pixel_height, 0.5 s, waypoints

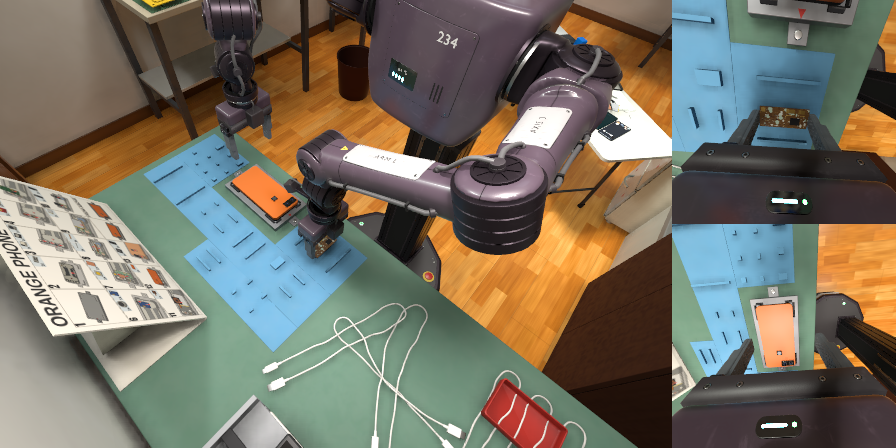R -169 576 608, 0 100 0, 67 0 74, 89. L 8 694 409, 0 100 0, 67 0 74, 69. Base. Camera 719, 5 83 55, 100 -6 0

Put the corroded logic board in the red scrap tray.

R251142144 L357263065500465501491 B500500500
